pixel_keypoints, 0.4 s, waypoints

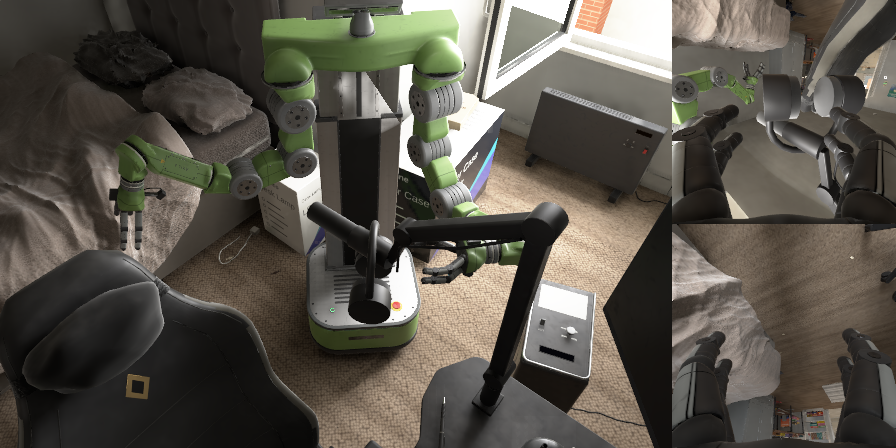R -594 12 1396, -32 76 56, 41 65 -65, 126, tips 18 -74 147, 18 74 147, -18 74 147, -18 -74 147. L 213 80 1204, -100 7 -1, 5 72 -70, 102, tips 18 59 147, 18 -59 147, -18 -59 147, -18 59 147. Camera 1879, -4 -69 -72

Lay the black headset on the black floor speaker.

R295454500m500500500 L604554488553579499556520502t500500500i500499500m500499500r500501500
